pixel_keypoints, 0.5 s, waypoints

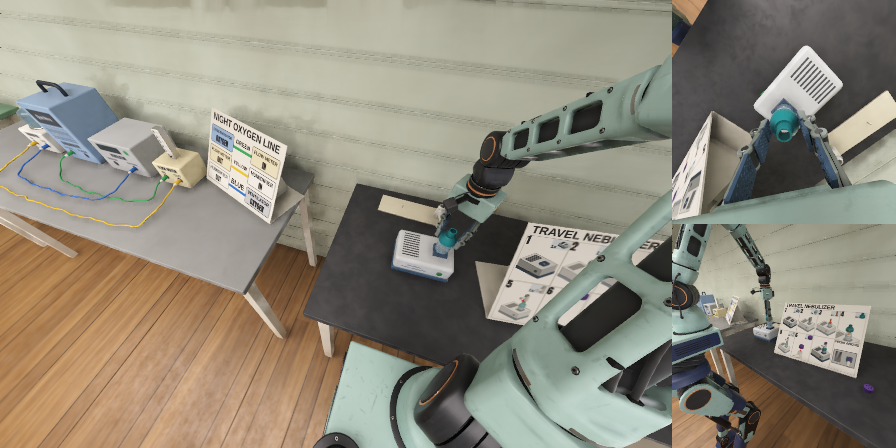R 322 33 663, 0 62 79, -66 -59 47, 46. Base. Camera 708, 0 -62 -79

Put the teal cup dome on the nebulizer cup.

R629478516620529518602511510 B500500500
